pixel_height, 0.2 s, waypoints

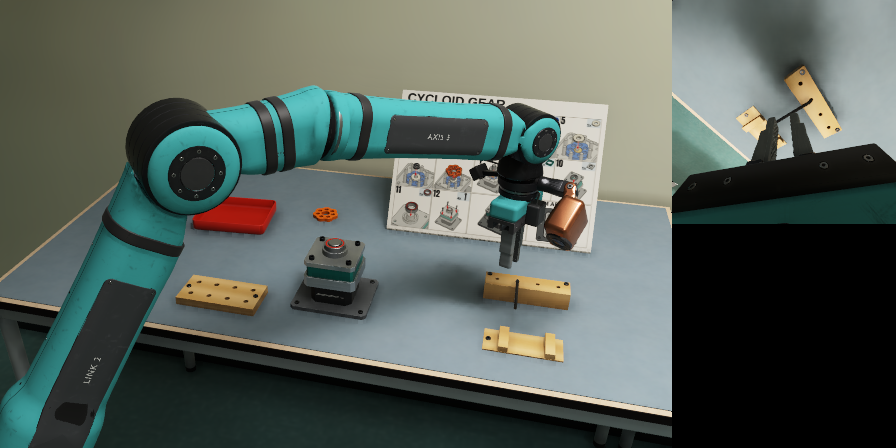R 295 640 1012, -1 100 -5, 61 4 79, 18. Camera 749, 0 49 87, 100 1 0

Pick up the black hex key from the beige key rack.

R510257107505522498500
